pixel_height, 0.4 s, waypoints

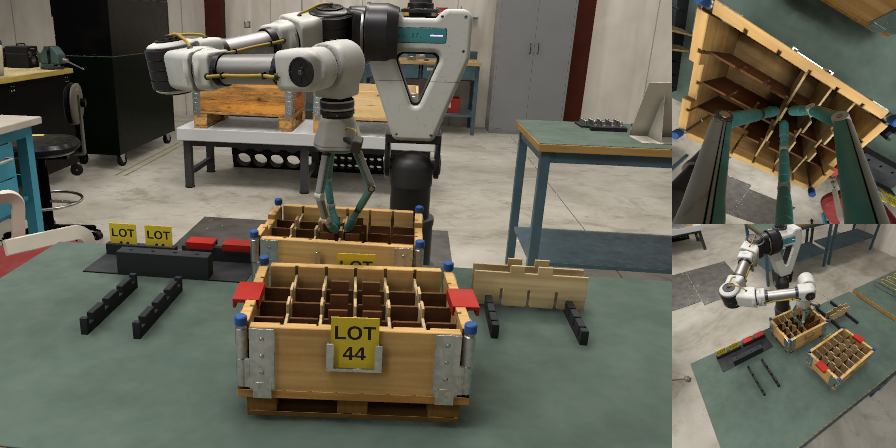R 15 365 1118, 4 100 6, -99 4 13, 16, tips 0 -15 200, 13 7 199, -12 7 200. Base. Camera 507, 1 31 95, 100 -2 0

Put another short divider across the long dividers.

R377211169499537503508t500496500i504502500m496502500 B500500500
